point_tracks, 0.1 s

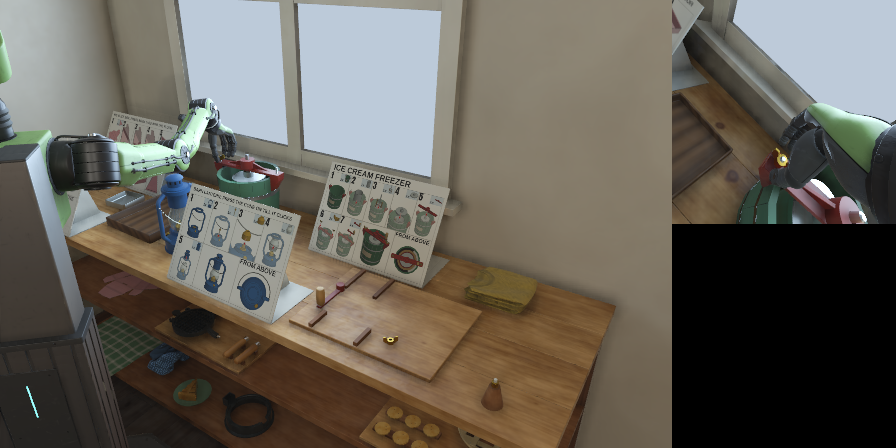R -404 -239 1955, 2 89 46, 34 -43 83, 39, tips 15 19 124, 21 74 125, 4 74 125, -12 75 122. Base. Camera 918, -2 -89 -46
0: (216.1, 121.7, 1.900)
1: (215.7, 157.8, 1.930)
2: (224.4, 152.2, 1.979)
3: (0.015, 0.019, 0.124)
4: (0.021, 0.074, 0.125)
5: (0.004, 0.074, 0.125)
6: (-0.012, 0.075, 0.122)
base: (0.000, 0.000, 0.000)

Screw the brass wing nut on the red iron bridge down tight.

0: (215.8, 118.0, 1.894)
1: (215.3, 154.3, 1.924)
2: (224.1, 148.7, 1.974)
4: (0.021, 0.075, 0.125)
